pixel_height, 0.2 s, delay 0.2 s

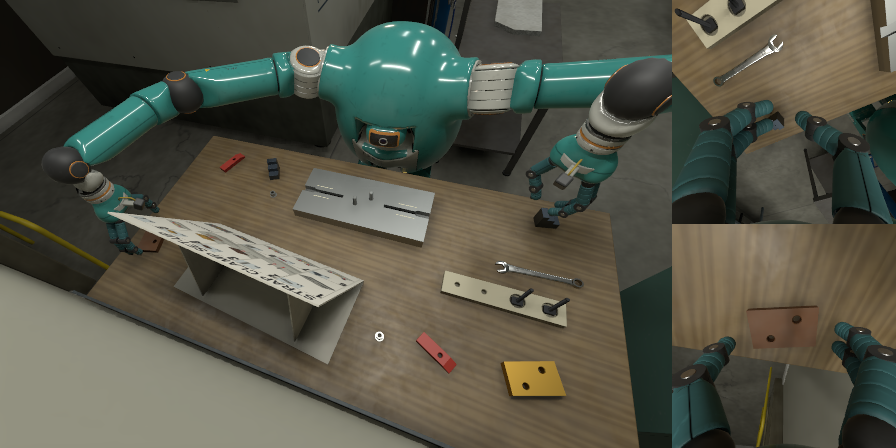R -557 613 406, 0 100 0, -9 0 -100, 110, tips 0 -64 145, 12 63 147, -12 63 147. L 366 501 351, -1 100 0, -65 0 76, 24, tips 0 21 145, 12 -20 147, -12 -20 146. Base. Camera 660, -8 84 54, 100 9 0

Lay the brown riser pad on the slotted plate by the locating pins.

R149232023500501500501t500500500i500500500m500500500 L547199159500500500501t500500500i500500500m500500500 B500500500
